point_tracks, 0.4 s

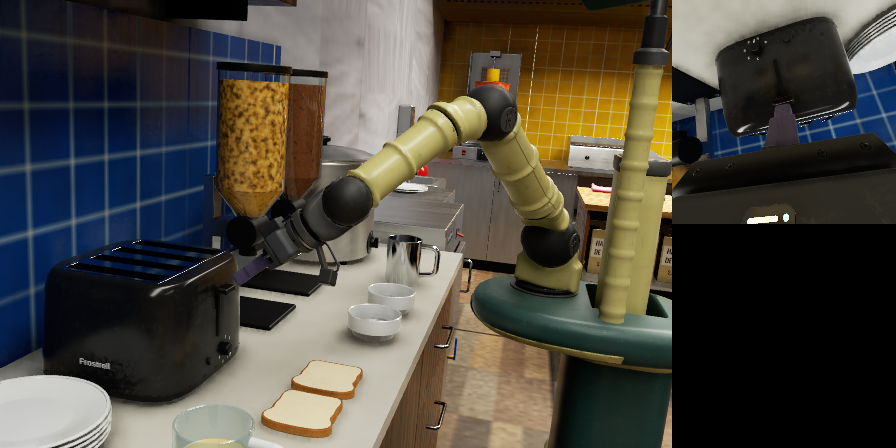R -156 87 1102, -78 55 30, -28 13 -95, 0. Camera 500, 6 -98 -20
0: (296.2, 236.1, 1.066)
1: (243.7, 274.3, 1.112)
2: (238.7, 276.7, 1.093)

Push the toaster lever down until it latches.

0: (284.1, 234.7, 1.066)
1: (232.7, 271.6, 1.116)
2: (227.5, 274.6, 1.097)
